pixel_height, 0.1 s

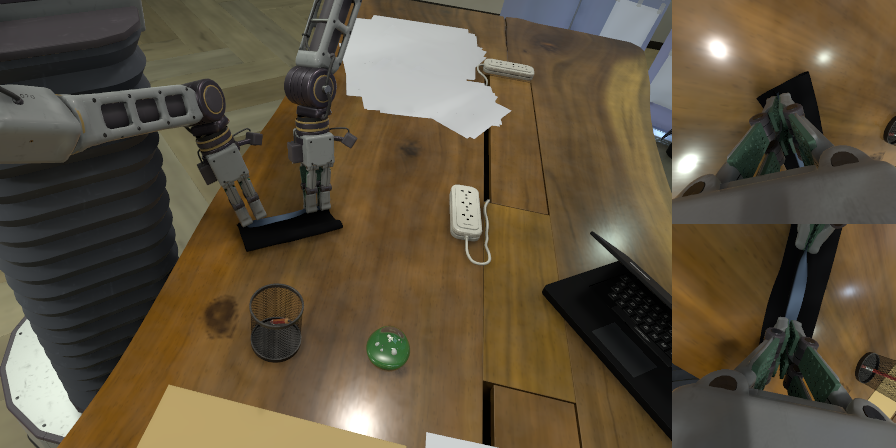R -103 677 729, 40 90 -19, 34 -34 -88, 2. L 25 682 782, 13 94 -31, 36 -34 -87, 2. Camera 717, 6 69 72, 100 -9 0

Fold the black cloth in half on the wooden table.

R249210038499500501498 L314199035500500500498
